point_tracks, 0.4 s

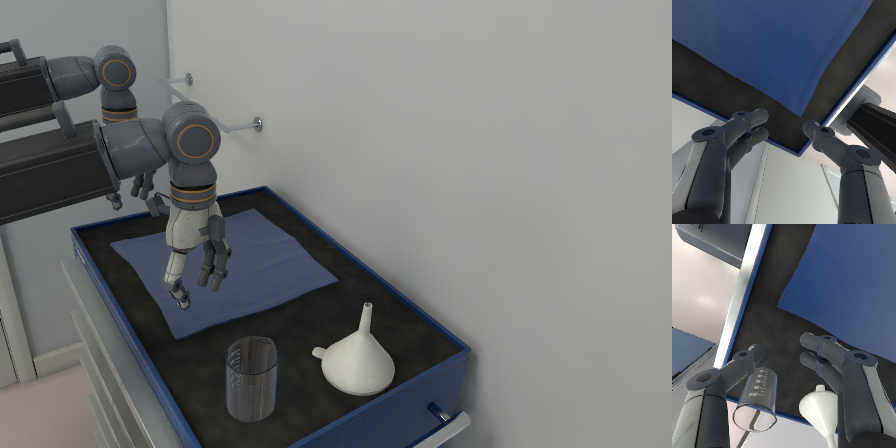R -205 96 779, -10 86 50, 42 -42 80, 39, tips 0 -30 146, 12 26 147, -12 26 147. L -399 -55 1015, -10 86 50, -43 41 -80, 38, tips 0 30 146, 12 -25 147, -12 -25 147. Camera 603, 10 -86 -50
0: (193.6, 217.2, 0.720)
1: (183.7, 298.1, 0.756)
2: (208.9, 277.7, 0.803)
3: (0.000, -0.030, 0.146)
4: (0.012, 0.026, 0.147)
5: (-0.012, 0.026, 0.147)
10: (121.6, 135.9, 0.955)
11: (116.5, 200.4, 0.991)
12: (139.1, 189.1, 1.038)
13: (0.000, 0.030, 0.146)
14: (0.012, -0.025, 0.147)
15: (-0.012, -0.025, 0.147)

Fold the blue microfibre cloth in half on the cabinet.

0: (189.2, 230.8, 0.756)
1: (182.4, 301.8, 0.804)
2: (202.7, 292.4, 0.828)
3: (0.000, -0.015, 0.142)
4: (0.012, 0.014, 0.144)
5: (-0.012, 0.014, 0.144)
10: (118.0, 155.1, 0.963)
11: (112.4, 216.0, 1.006)
12: (137.1, 208.3, 1.040)
13: (0.000, 0.026, 0.145)
14: (0.012, -0.024, 0.146)
15: (-0.012, -0.024, 0.146)
